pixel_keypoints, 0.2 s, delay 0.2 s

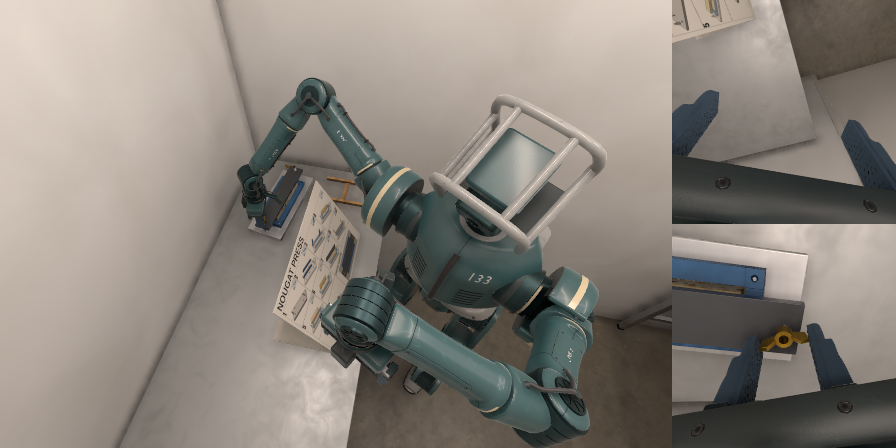R -250 -19 1189, 0 56 83, 0 83 -56, 41. L 33 218 598, 0 55 83, 74 56 -37, 110. Base. Camera 1073, 0 -55 -83

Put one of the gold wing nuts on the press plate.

R419458501427482499425500504 B500500500
